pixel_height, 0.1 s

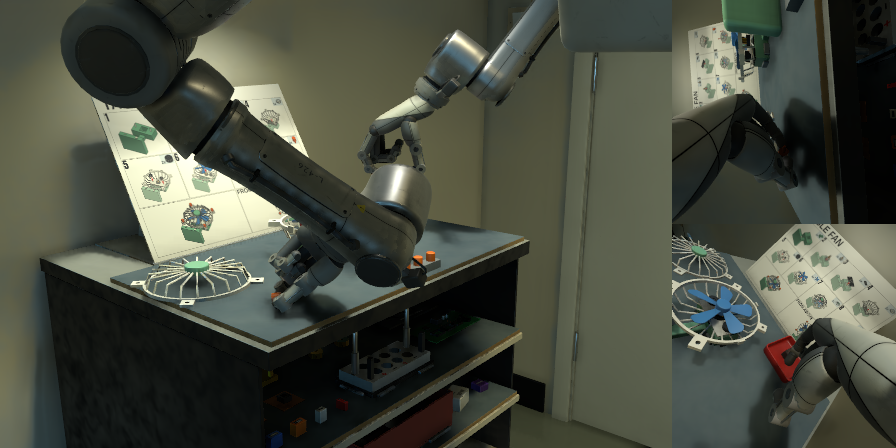R 97 233 1243, -1 100 0, -98 -1 22, 22, tips 15 24 122, 17 78 123, 7 47 80, -11 44 71. L -87 331 886, -74 67 -8, 12 0 -99, 4, tips 17 -35 122, 19 -63 124, 7 -48 73, -11 -44 65. Camera 346, 0 25 97, 100 2 0

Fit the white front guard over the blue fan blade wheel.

R392176113500500500501t500500500i500500500m500500500r500500500 L274299015500500499504t499503500i499496500m500500500r500500500
